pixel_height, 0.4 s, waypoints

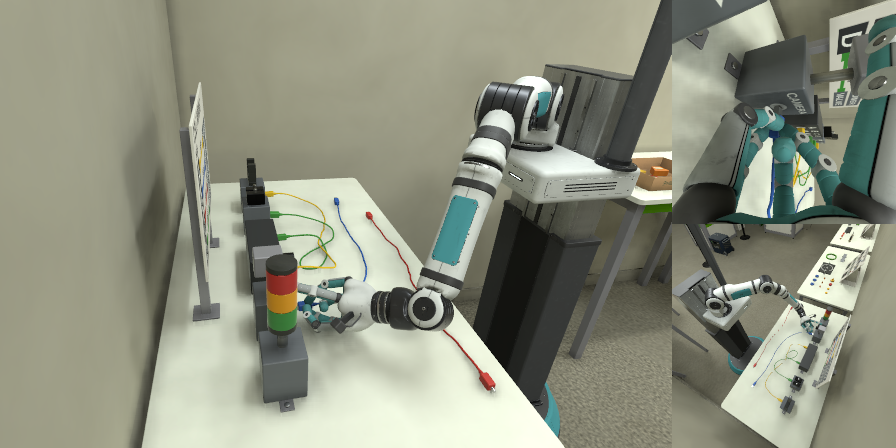R -28 538 691, -87 29 40, 29 -37 88, 8, tips 0 -14 140, 111 -36 130, 0 1 142, 12 -17 93, -25 -7 153. Base. Camera 597, 2 46 89, 100 -5 0

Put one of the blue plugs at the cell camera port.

R306302059500500500502t500500500i500500500m495497497r500500501l509503496 B500500500
